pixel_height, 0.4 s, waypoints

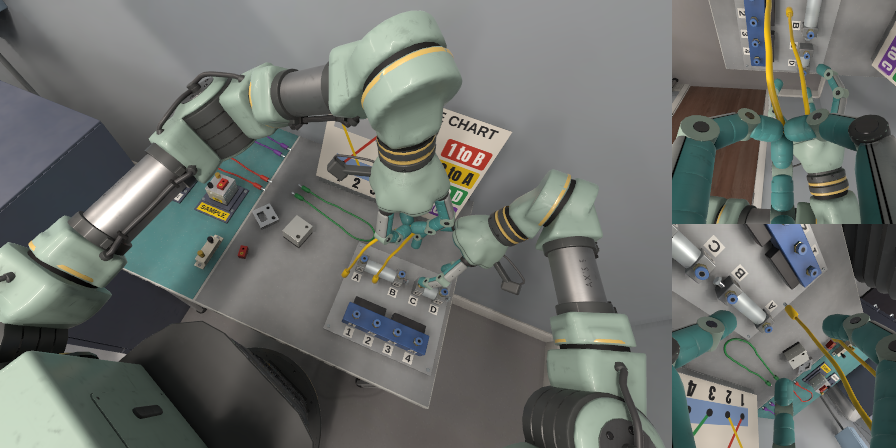R 231 541 208, -46 89 -7, -89 -46 0, 75, tips 0 -50 146, 37 21 147, -37 21 147. L 144 388 204, 31 95 -12, -17 17 97, 2, tips 0 9 134, 8 -5 134, -7 -6 134. Base. Camera 765, 8 88 47, 100 -9 0

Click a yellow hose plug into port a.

R406263182505489507470t500512499i489494498m511494498 L412225377492482501498t500493495i491506493m508507493
